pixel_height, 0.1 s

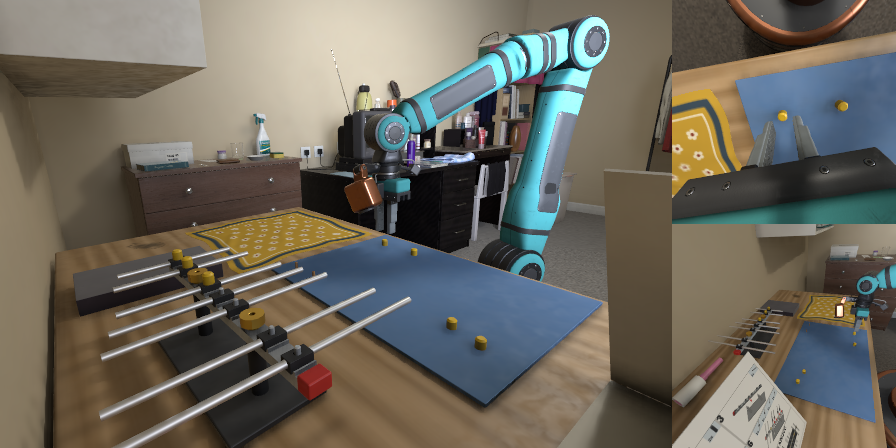R 113 247 834, 0 100 0, 66 0 -75, 26. Base. Camera 303, -1 27 96, 100 3 0

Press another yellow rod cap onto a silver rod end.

R384226056 B500500500
